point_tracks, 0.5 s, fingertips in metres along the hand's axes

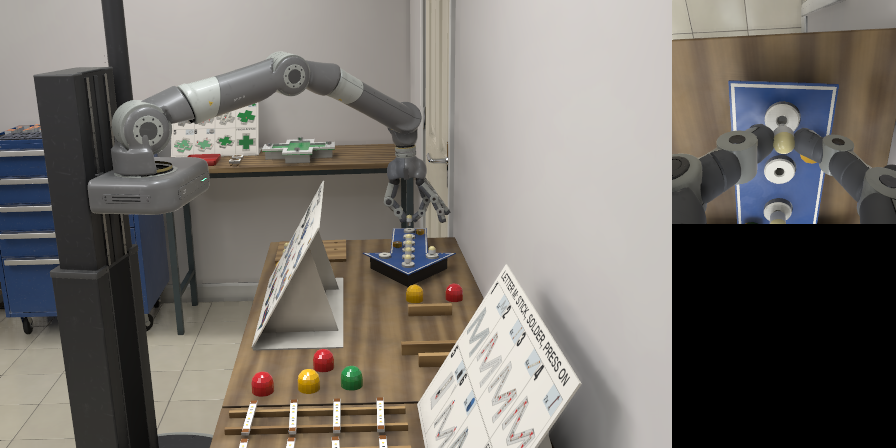R 213 -26 2245, 8 96 27, 99 -5 -13, 12, tips 0 -19 175, 30 108 171, 0 16 177, -30 94 176. Base. Camera 700, -3 -96 -28
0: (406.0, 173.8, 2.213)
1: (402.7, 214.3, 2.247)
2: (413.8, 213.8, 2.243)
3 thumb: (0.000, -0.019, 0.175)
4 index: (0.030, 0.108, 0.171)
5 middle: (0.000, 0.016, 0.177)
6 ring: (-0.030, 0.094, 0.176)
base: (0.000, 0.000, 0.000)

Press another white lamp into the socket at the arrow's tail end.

0: (406.0, 179.3, 2.220)
1: (405.0, 219.5, 2.254)
2: (411.9, 219.2, 2.252)
3 thumb: (0.000, -0.007, 0.171)
4 index: (0.030, 0.108, 0.170)
5 middle: (0.000, -0.002, 0.169)
